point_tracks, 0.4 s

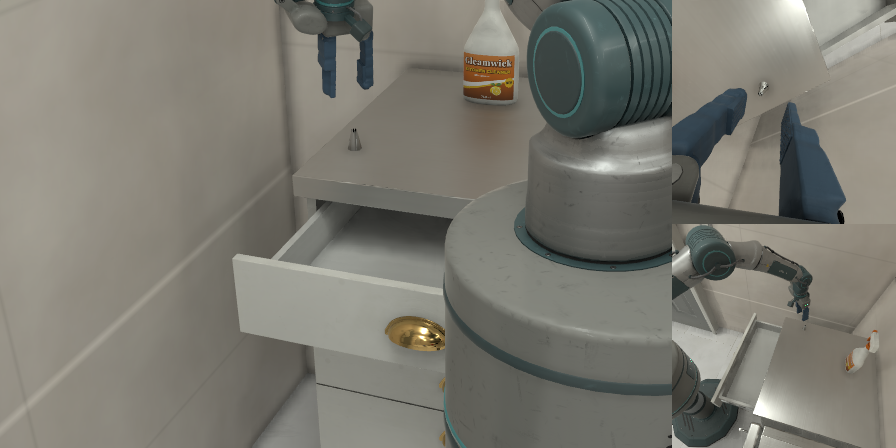R -5 -228 1659, -1 80 59, -94 19 -28, 46. Camera 1556, -5 -89 -46
0: (333.1, 19.2, 1.588)
1: (350.8, 82.9, 1.668)
2: (313.3, 88.9, 1.650)

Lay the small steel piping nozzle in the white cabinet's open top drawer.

0: (348.4, 44.4, 1.648)
1: (364.7, 103.4, 1.731)
2: (328.7, 109.7, 1.713)
